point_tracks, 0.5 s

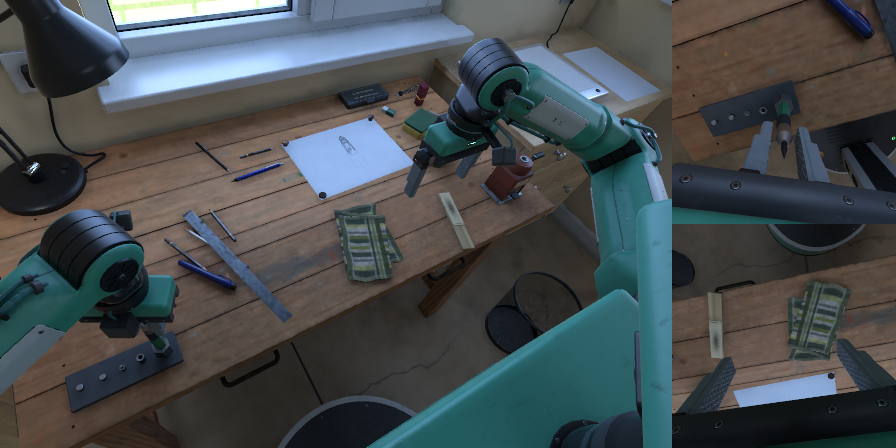R 181 -79 676, -14 58 80, -87 32 -39, 110. L -278 151 558, -14 58 80, 99 4 15, 25. Base. Camera 699, 14 -58 -80
0: (464.2, 125.6, 0.580)
1: (463.2, 169.0, 0.701)
2: (407.6, 189.0, 0.651)
10: (120.3, 289.6, 0.462)
11: (162.1, 325.4, 0.561)
12: (129.5, 325.4, 0.555)
base: (0.000, 0.000, 0.000)

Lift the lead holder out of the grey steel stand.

0: (464.1, 125.4, 0.581)
1: (463.1, 168.9, 0.702)
2: (407.5, 188.9, 0.651)
10: (119.9, 289.4, 0.462)
11: (156.1, 312.0, 0.571)
12: (134.6, 338.4, 0.545)
